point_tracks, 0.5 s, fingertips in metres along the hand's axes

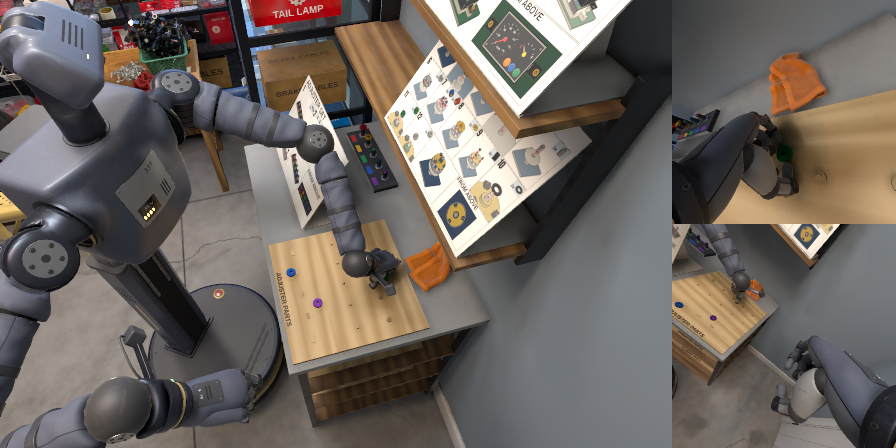R -172 294 690, 1 58 81, 93 -31 21, 11, tips 17 28 107, 17 66 108, 6 43 74, -10 40 66, -21 39 60. L 140 161 1211, 1 58 81, -73 56 -39, 21, tips 17 -22 106, 17 -72 107, 6 -44 74, -10 -40 66, -21 -39 59. Base. Camera 1082, -1 -58 -81
0: (215.0, 379.1, 0.592)
1: (223.2, 402.3, 0.686)
2: (241.5, 394.8, 0.693)
3 thumb: (0.017, 0.028, 0.107)
4 index: (0.017, 0.066, 0.108)
5 middle: (0.006, 0.043, 0.074)
6 ring: (-0.010, 0.040, 0.066)
7 little: (-0.021, 0.039, 0.060)
10: (386.2, 256.6, 1.113)
11: (377.7, 282.0, 1.203)
12: (387.3, 273.4, 1.219)
13 thumb: (0.017, -0.022, 0.106)
14 index: (0.017, -0.072, 0.107)
15 middle: (0.006, -0.044, 0.074)
16 ring: (-0.010, -0.040, 0.066)
17 little: (-0.021, -0.039, 0.059)
base: (0.000, 0.000, 0.000)

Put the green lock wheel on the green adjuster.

0: (215.2, 379.1, 0.592)
1: (223.3, 402.3, 0.686)
2: (241.7, 394.7, 0.693)
5 middle: (0.006, 0.043, 0.073)
7 little: (-0.021, 0.039, 0.059)
10: (386.2, 256.7, 1.114)
11: (378.7, 281.2, 1.205)
12: (386.3, 274.5, 1.217)
13 thumb: (0.017, -0.027, 0.106)
14 index: (0.017, -0.064, 0.108)
